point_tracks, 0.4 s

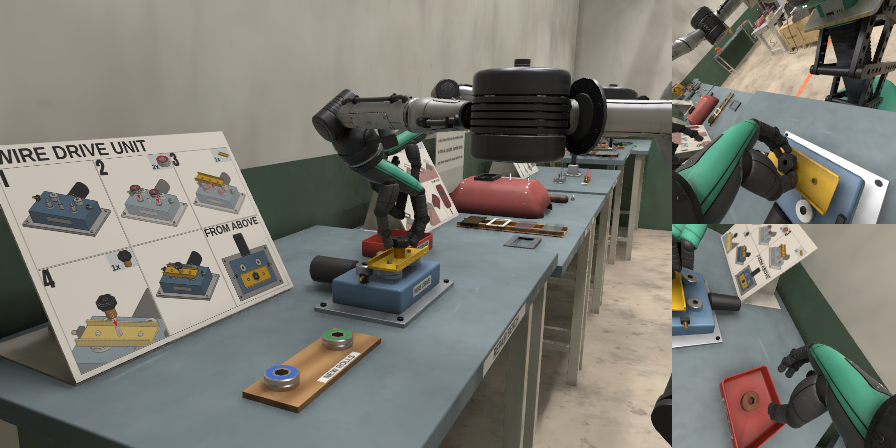R 125 -72 1229, 0 98 20, -98 4 -20, 46, tips 15 16 125, 24 78 126, 6 77 126, -10 41 66, -21 39 59. L 102 24 948, 0 98 20, -87 10 -48, 27, tips 16 -25 124, 24 -67 125, 5 -67 125, -11 -43 56, -22 -41 51. Base. Camera 319, 0 -98 -20
0: (396.5, 129.5, 1.204)
1: (410.5, 187.6, 1.235)
2: (379.7, 188.5, 1.222)
3: (0.015, 0.016, 0.125)
4: (0.024, 0.078, 0.126)
5: (0.006, 0.077, 0.126)
6: (-0.010, 0.041, 0.066)
7: (-0.021, 0.039, 0.059)
10: (400.9, 163.1, 0.924)
11: (386.9, 239.8, 0.937)
12: (411.1, 236.6, 0.960)
13: (0.016, -0.025, 0.124)
14: (0.024, -0.067, 0.125)
15: (0.005, -0.067, 0.125)
16: (-0.011, -0.043, 0.056)
17: (-0.022, -0.041, 0.051)
base: (0.000, 0.000, 0.000)

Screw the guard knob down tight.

0: (396.6, 129.4, 1.204)
1: (410.7, 187.5, 1.235)
2: (379.7, 188.4, 1.222)
10: (400.9, 163.5, 0.924)
11: (395.1, 242.8, 0.919)
12: (403.2, 234.4, 0.977)
13: (0.015, -0.017, 0.123)
14: (0.023, -0.077, 0.125)
15: (0.005, -0.076, 0.125)
16: (-0.011, -0.042, 0.059)
17: (-0.022, -0.040, 0.054)
